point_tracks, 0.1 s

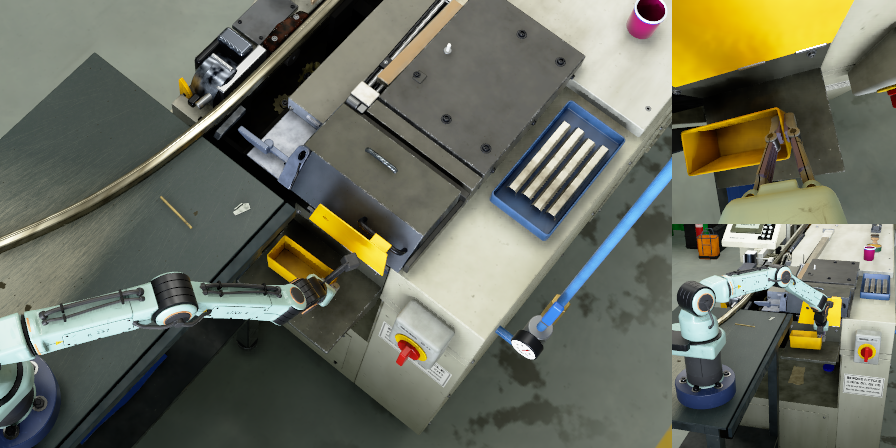R -11 111 2022, 23 -3 97, 79 59 -17, 2. Camera 1992, 8 -38 -92
0: (312.5, 290.7, 1.905)
1: (324.4, 281.1, 2.024)
2: (334.0, 288.4, 2.020)

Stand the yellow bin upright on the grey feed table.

0: (318.8, 298.4, 1.889)
1: (330.2, 288.3, 2.007)
2: (339.0, 295.1, 2.004)
